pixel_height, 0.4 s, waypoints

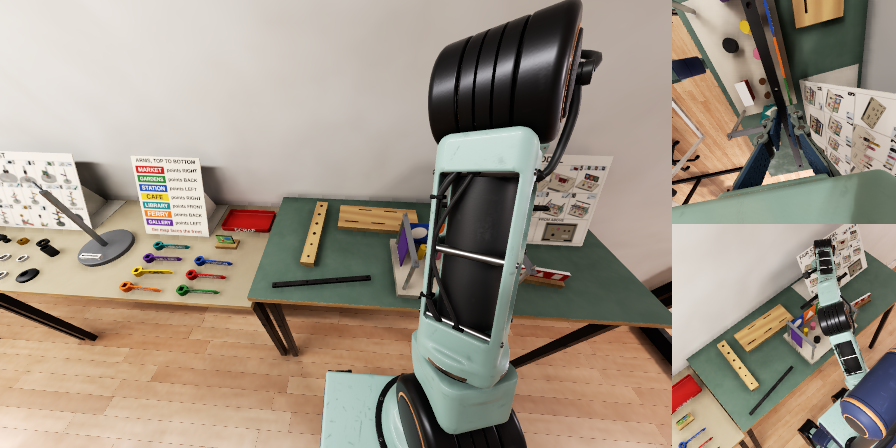R 421 385 464, 15 99 -1, 6 0 100, 13. Base. Camera 618, 0 72 70, 100 0 0

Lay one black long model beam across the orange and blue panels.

R460202212500501501487
